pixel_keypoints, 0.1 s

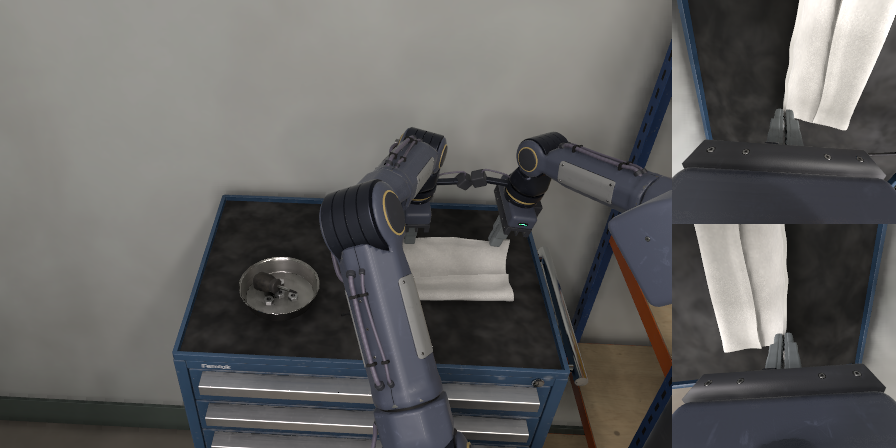R 312 28 1255, -18 65 74, -1 -75 66, 2. L 145 23 1264, -1 66 75, 1 75 -66, 3. Camera 891, 1 -77 -64

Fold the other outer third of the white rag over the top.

R686471466662534475661524472 L579465466574530476573519472
